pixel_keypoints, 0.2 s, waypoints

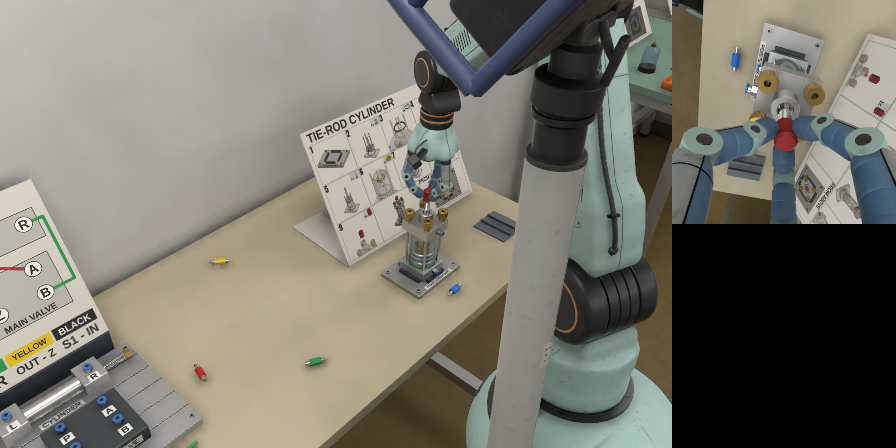R 180 -63 1246, 0 80 61, -51 -52 69, 12, tips 0 -14 146, 13 8 146, -12 7 146. Base. Camera 916, 0 -79 -61

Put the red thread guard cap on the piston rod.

R597374504594458507588451500t500508496i489494494m512494494 B500500500
